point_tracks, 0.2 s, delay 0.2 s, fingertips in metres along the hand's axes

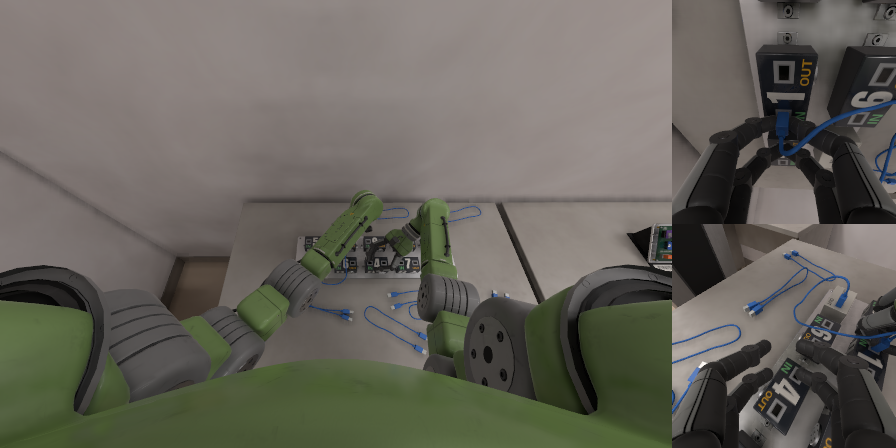R 136 137 779, -64 68 36, -57 -74 36, 27, tips 19 -21 147, 18 21 146, -18 21 146, -18 -21 147. L -5 58 855, -37 44 82, -1 88 -47, 6, tips 18 9 146, 18 -13 146, -18 -5 147, -18 4 147. Base. Head 0 60. Camera 840, 0 -50 -87
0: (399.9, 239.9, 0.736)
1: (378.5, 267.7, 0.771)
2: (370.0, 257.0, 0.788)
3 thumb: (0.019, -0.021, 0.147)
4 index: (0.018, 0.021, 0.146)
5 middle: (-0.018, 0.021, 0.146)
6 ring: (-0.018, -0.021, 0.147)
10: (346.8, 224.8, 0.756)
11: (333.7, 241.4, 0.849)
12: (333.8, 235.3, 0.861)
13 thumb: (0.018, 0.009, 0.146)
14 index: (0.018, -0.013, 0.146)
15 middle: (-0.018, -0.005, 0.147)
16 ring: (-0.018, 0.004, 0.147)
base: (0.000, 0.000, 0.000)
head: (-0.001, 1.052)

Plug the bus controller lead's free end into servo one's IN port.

0: (399.8, 239.8, 0.736)
1: (378.5, 267.6, 0.772)
2: (370.0, 256.9, 0.788)
6 ring: (-0.018, -0.021, 0.146)
10: (346.5, 225.6, 0.760)
11: (333.3, 241.5, 0.853)
12: (333.3, 236.7, 0.862)
13 thumb: (0.018, -0.021, 0.127)
14 index: (0.018, 0.029, 0.116)
15 middle: (-0.018, 0.038, 0.111)
16 ring: (-0.018, -0.038, 0.111)
head: (-0.003, 1.053)
